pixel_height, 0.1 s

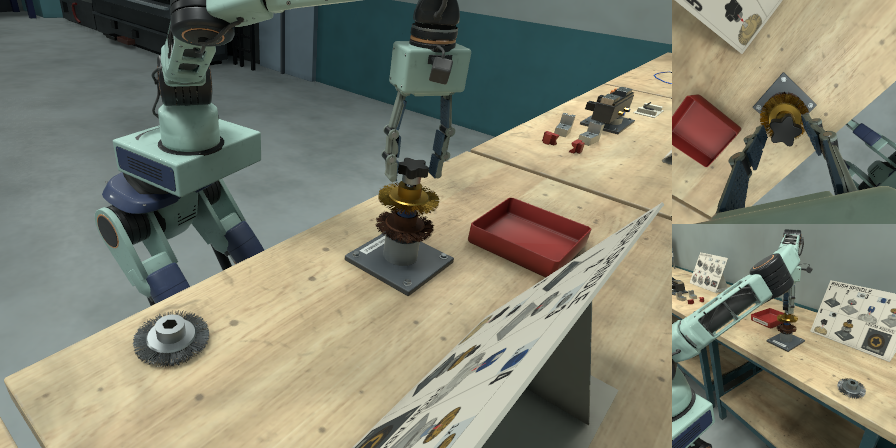R 142 310 712, 0 100 0, -96 0 -26, 63. Base. Camera 497, 3 51 86, 100 -6 0

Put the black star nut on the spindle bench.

R414164187500552500500
